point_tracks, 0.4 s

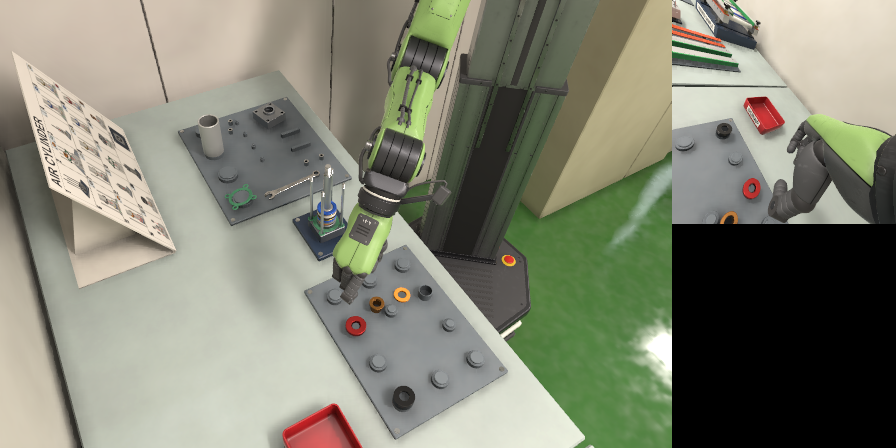R 42 98 872, -3 63 77, -51 65 -56, 27, tips 16 18 107, 16 76 108, 6 43 74, -10 41 66. Base. Camera 881, 3 -64 -77
0: (366.3, 238.2, 0.779)
1: (367.5, 273.2, 0.885)
2: (353.5, 294.0, 0.859)
3: (0.016, 0.018, 0.107)
4: (0.016, 0.076, 0.108)
5: (0.006, 0.043, 0.074)
6: (-0.010, 0.041, 0.066)
base: (0.000, 0.000, 0.000)

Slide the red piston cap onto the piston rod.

0: (366.6, 238.2, 0.779)
1: (369.7, 270.8, 0.888)
2: (352.0, 296.9, 0.855)
3: (0.018, 0.008, 0.118)
4: (0.017, 0.089, 0.121)
5: (0.005, 0.050, 0.097)
